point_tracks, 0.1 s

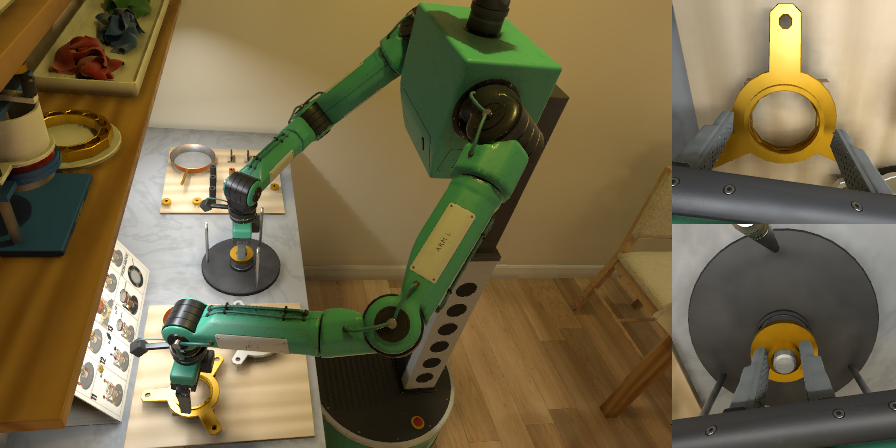R -257 70 1325, -14 75 65, -15 -66 73, 29. L -300 336 1018, -15 75 65, 2 -65 76, 92. Base. Camera 1015, 14 -75 -65
0: (241.2, 215.4, 1.247)
1: (240.4, 255.4, 1.307)
2: (240.3, 242.7, 1.343)
10: (188.4, 351.0, 0.940)
11: (197.6, 360.9, 1.061)
12: (184.3, 409.6, 0.976)
base: (0.000, 0.000, 0.000)

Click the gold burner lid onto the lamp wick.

0: (241.2, 215.9, 1.248)
1: (240.3, 257.5, 1.303)
2: (240.3, 241.5, 1.348)
10: (188.5, 351.0, 0.941)
11: (197.6, 360.9, 1.061)
12: (184.3, 409.6, 0.976)
